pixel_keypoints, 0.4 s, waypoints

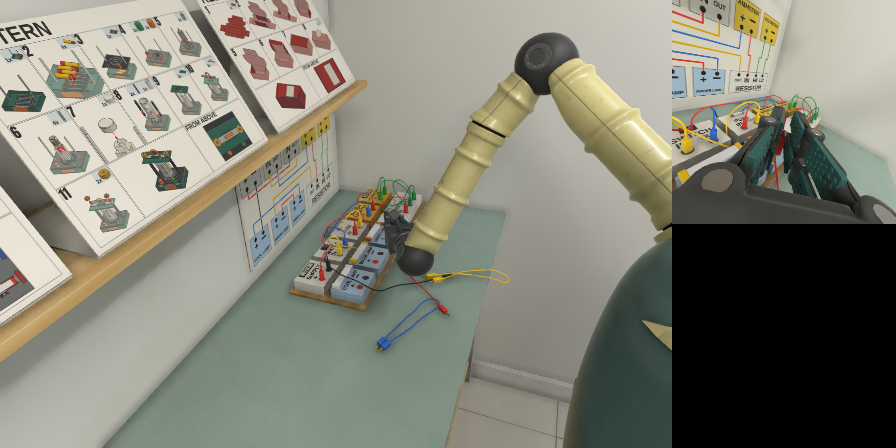R 153 -8 1316, -13 -37 92, 99 -12 9, 11. Base. Camera 1647, -6 -86 -51

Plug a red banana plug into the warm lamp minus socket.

R556550531541518524548517524 B500500500
